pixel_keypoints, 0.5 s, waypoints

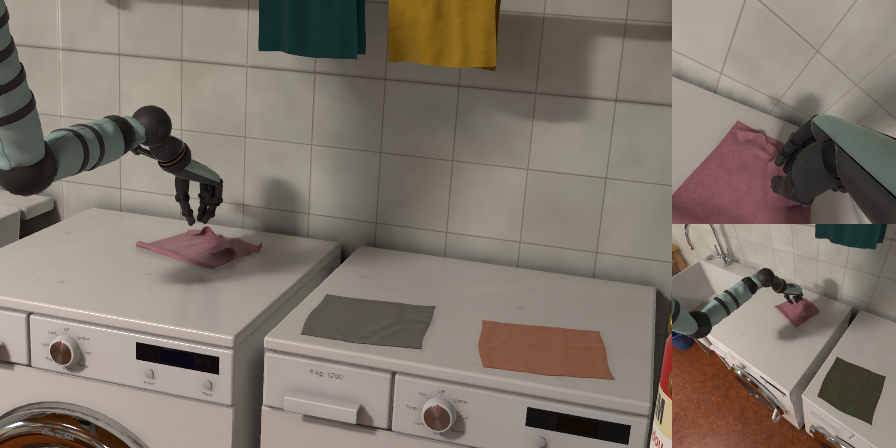R -278 -14 2004, -1 95 32, 67 -23 70, 11, tips 15 33 124, 22 60 125, 5 59 125, -11 40 66, -27 38 60. Base. Camera 621, 5 -96 -28

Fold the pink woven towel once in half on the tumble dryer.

R355410491354500494366495488t500501500i500499500m500501500r500499500l500500500 B500500500
